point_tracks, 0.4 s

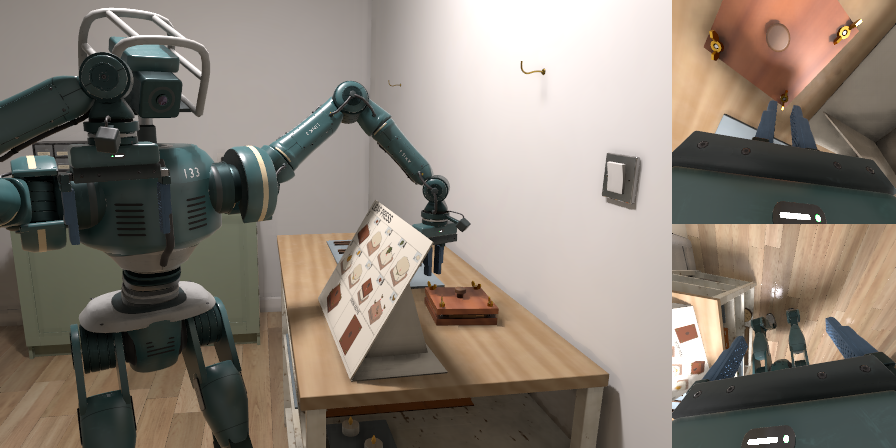R -305 8 751, 0 97 23, -85 12 -51, 110. L 245 116 1341, 0 97 23, -88 11 -47, 20. Base. Camera 516, 0 -97 -23
0: (112.5, 143.5, 0.724)
1: (166.8, 223.2, 0.785)
2: (69.8, 234.6, 0.718)
10: (433.8, 222.8, 1.313)
11: (425.3, 270.0, 1.331)
12: (437.8, 267.7, 1.350)
base: (0.000, 0.000, 0.000)

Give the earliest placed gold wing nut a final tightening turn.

0: (112.4, 143.8, 0.723)
1: (166.7, 223.4, 0.784)
2: (69.7, 234.9, 0.718)
10: (433.7, 226.2, 1.314)
11: (425.3, 273.4, 1.332)
12: (437.7, 271.0, 1.351)
